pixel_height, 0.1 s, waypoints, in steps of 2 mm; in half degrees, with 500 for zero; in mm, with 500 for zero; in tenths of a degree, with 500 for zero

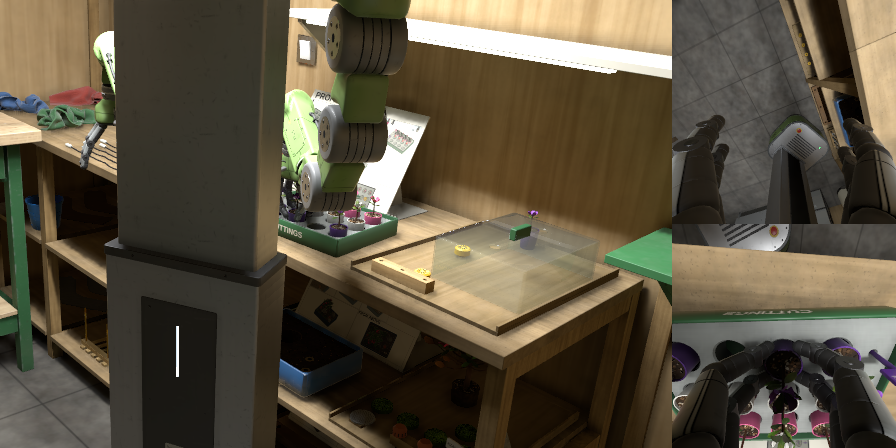R -50 582 1715, 8 99 10, -77 0 64, 19, tips 19 -18 146, 18 17 146, -18 18 146, -18 -19 146. L -480 492 1730, 0 100 0, 93 0 35, 126, tips 18 74 147, 18 -74 147, -18 -74 147, -18 74 147. Base. Camera 1473, 3 33 94, 100 -8 0

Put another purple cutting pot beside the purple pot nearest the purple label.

R296211446500500500487i500500500m500500500r500500500 L116160491500502500500 B500499500
